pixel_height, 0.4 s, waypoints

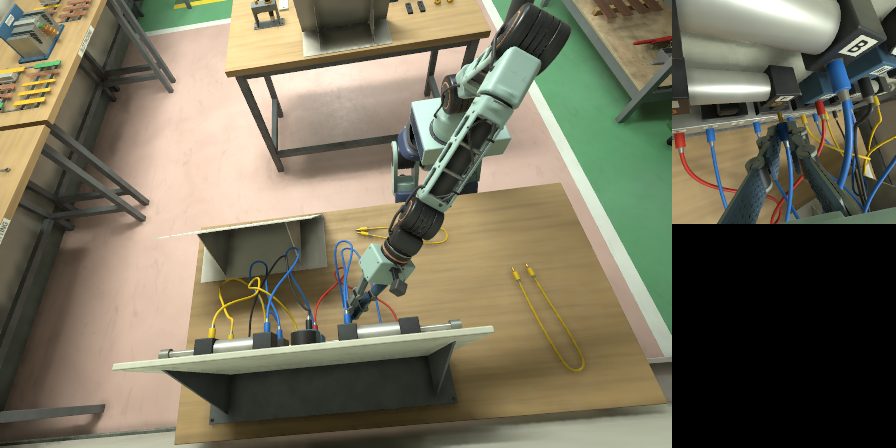R -43 761 156, -52 71 -47, -78 -62 -7, 13. Base. Camera 967, -10 89 45, 99 11 0

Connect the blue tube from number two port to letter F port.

R352312203504502501487 B500500500
